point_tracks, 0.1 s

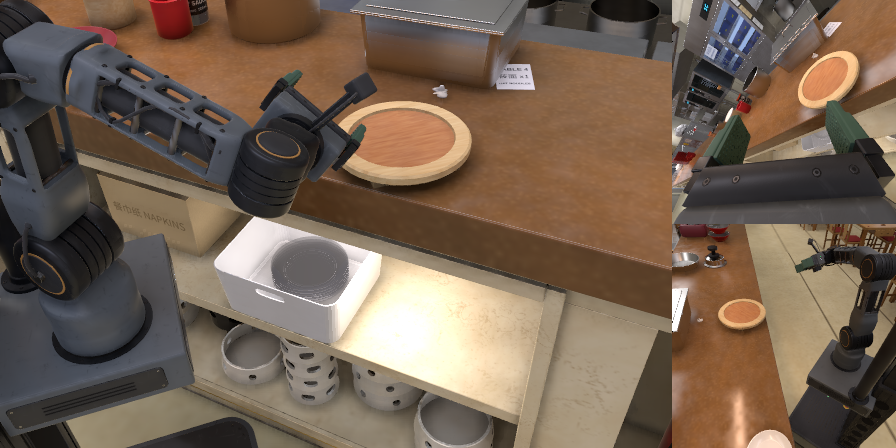R -18 -141 847, 27 -47 84, 77 63 11, 94. Camera 1705, -6 -76 -65
0: (288.9, 147.1, 0.746)
1: (285.4, 81.5, 0.841)
2: (354.9, 140.3, 0.853)

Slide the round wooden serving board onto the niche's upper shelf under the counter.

0: (314.6, 145.1, 0.753)
1: (314.3, 84.3, 0.845)
2: (359.9, 134.2, 0.864)
